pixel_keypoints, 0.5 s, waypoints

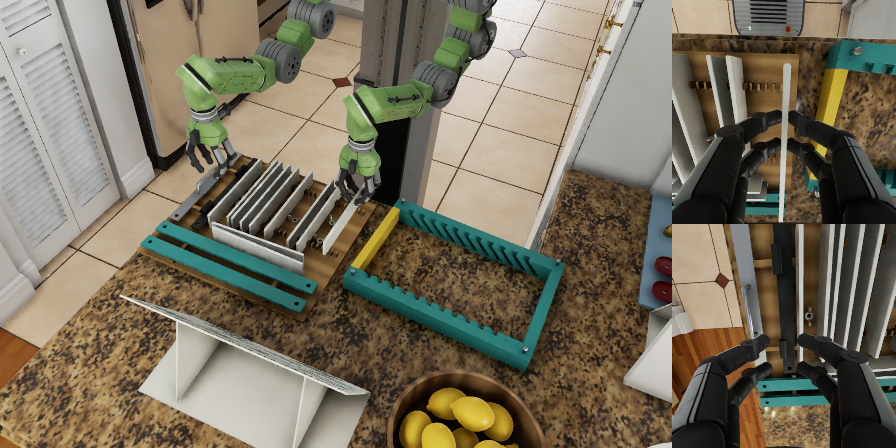R -302 -140 1397, -3 69 72, 88 36 -30, 29, tips 18 -23 147, 18 23 147, -18 23 147, -18 -22 146. L 51 -71 1380, -3 69 72, 90 33 -28, 1, tips 18 9 146, 18 -8 146, -18 -8 146, -18 9 146. Base. Camera 1053, 3 -69 -72

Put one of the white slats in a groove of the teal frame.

R371354500i500500500m500500500r500500500 L526391490529452489523449488t500488494i500518491m500519490r500480490 B500500500
